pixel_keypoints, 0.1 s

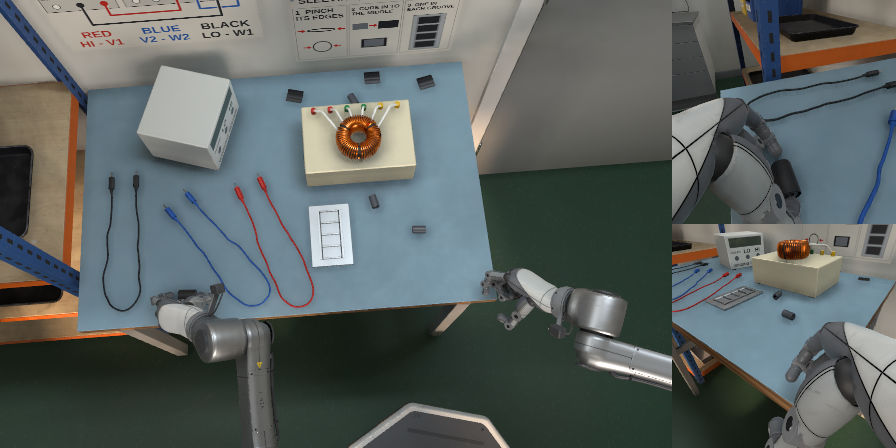R 323 170 1355, -50 48 72, -43 -86 28, 27, tips 15 21 122, 17 81 123, 7 47 80, -11 43 71. L -322 151 1398, 1 -25 97, 100 -3 -1, 31, tips 14 -18 123, 17 -84 124, 7 -47 81, -11 -44 72. Base. Camera 1382, -2 -30 -95

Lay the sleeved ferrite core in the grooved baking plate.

R694584500658633501649607499t500500500i500499500m500500500r500500499 L336635501360602501340603501t501493499i500507499m500500500r500500500 B500500500
